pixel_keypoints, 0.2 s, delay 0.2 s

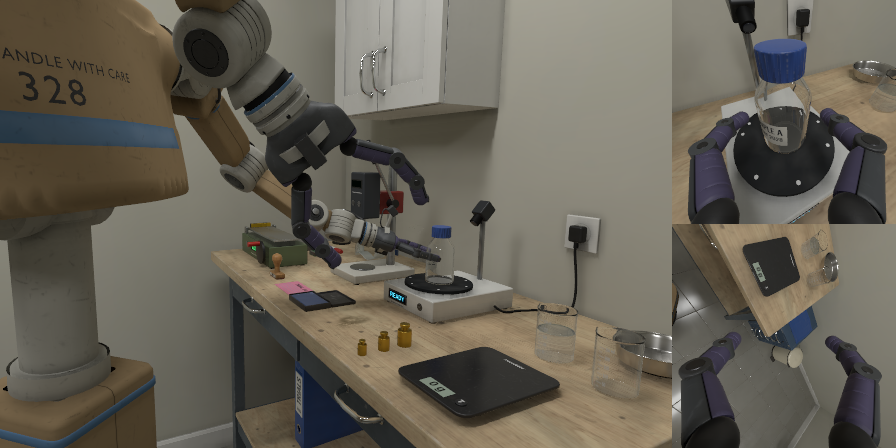R 41 1 496, 59 69 42, 80 -59 -14, 99, tips 0 -58 146, 0 57 147. L 234 74 1146, 95 29 9, 5 15 -99, 83, tips 0 51 146, 0 -49 146. Camera 380, 1 -99 -15

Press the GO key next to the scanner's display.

R468373499491548500582448498t500500500i500500500 L528527445577560463569549439t500489500i500521500
